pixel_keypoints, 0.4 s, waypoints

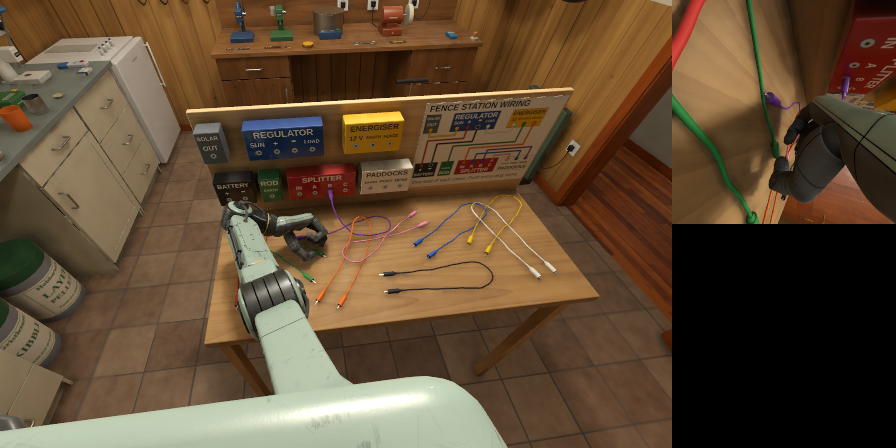R -47 82 899, 66 74 16, 56 -62 55, 12, tips 23 34 129, 24 78 130, 8 52 90, -13 48 79. Base. Head 83 48. Camera 743, 0 -67 -74

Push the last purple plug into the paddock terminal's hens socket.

R456500514481547517486540511t500500499i500500500m500500500r500500499 B500500500
